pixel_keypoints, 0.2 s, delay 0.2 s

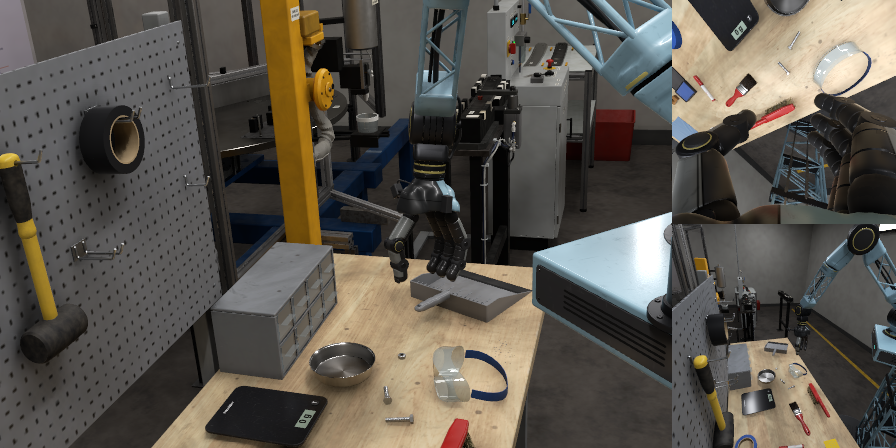R 166 85 1514, -5 98 20, 85 -7 53, 75, tips 0 -50 176, 30 48 178, 0 48 178, -30 48 178. Camera 1883, -8 -93 -37

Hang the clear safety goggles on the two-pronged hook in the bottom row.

R598514534575602550617596531t500500500i500500500m500500500r500500500
